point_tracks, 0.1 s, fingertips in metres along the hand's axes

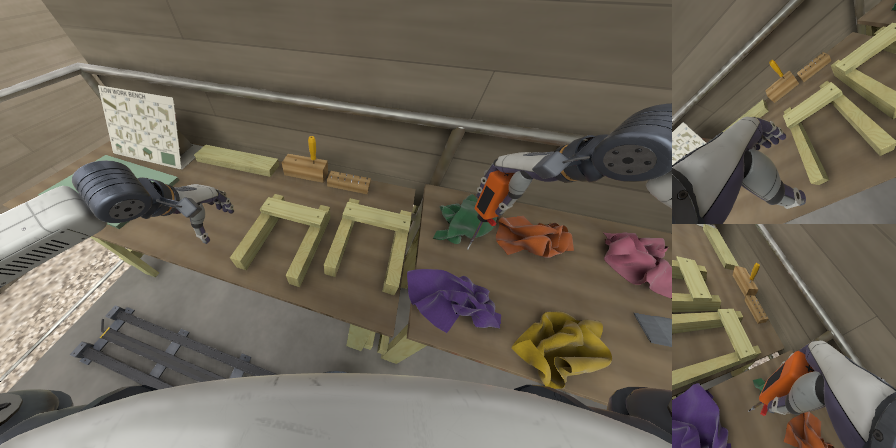R 340 -55 490, 0 62 79, -26 -76 60, 37, tips 13 17 128, 21 71 129, 2 69 125, -10 42 58, -22 41 53. L -291 -3 552, 0 62 79, -26 76 -60, 81, tips 15 2 125, 21 -95 126, 4 -95 126, -12 -95 122, -28 -94 107. Base. Head 0 52. Camera 683, 0 -62 -79
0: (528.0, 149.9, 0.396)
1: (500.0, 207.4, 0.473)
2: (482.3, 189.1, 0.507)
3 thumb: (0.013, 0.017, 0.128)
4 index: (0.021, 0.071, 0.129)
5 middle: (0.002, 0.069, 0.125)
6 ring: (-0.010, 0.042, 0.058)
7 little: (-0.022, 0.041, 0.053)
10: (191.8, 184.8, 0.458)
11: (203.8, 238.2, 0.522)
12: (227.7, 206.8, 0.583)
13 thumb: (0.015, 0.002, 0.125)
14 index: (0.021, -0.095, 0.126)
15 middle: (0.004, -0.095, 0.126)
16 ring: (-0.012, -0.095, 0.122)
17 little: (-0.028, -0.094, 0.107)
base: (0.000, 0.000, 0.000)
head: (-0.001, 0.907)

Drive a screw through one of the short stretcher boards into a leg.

0: (528.0, 149.3, 0.395)
1: (497.4, 204.4, 0.477)
2: (484.5, 191.0, 0.502)
3 thumb: (0.014, 0.038, 0.125)
4 index: (0.021, 0.063, 0.128)
5 middle: (0.004, 0.053, 0.118)
10: (200.7, 182.1, 0.476)
11: (213.9, 230.5, 0.546)
12: (231.7, 206.8, 0.594)
13 thumb: (0.015, -0.013, 0.126)
14 index: (0.021, -0.089, 0.126)
15 middle: (0.004, -0.092, 0.126)
16 ring: (-0.012, -0.093, 0.122)
17 little: (-0.028, -0.095, 0.107)
head: (-0.003, 0.907)
